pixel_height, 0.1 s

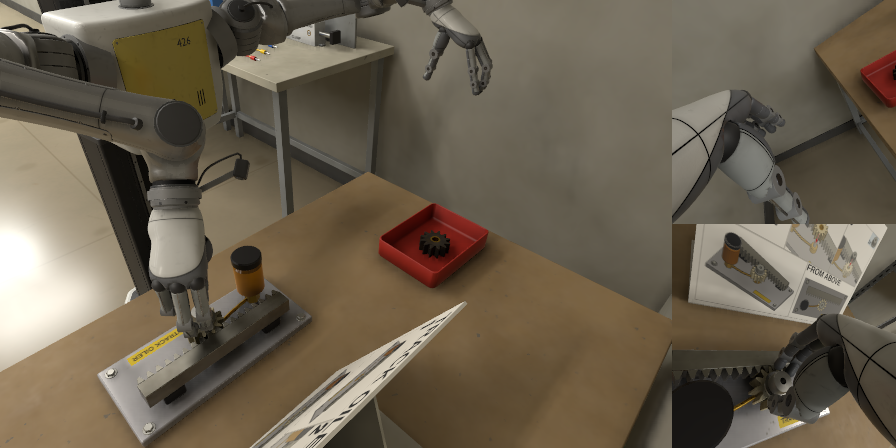R -182 466 409, -1 100 1, 13 1 -99, 32, tips 15 27 134, 26 75 136, 7 75 136, -11 44 71. L 254 331 945, 0 100 0, -80 0 60, 104, tips 9 10 133, 25 -112 135, 7 -113 135, -11 -113 131. Base. Camera 542, 1 61 79, 100 -1 0

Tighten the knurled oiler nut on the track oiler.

R200309077500441499501t500500500i500501499m500500500r500500499 L450080211500500500500 B500500500
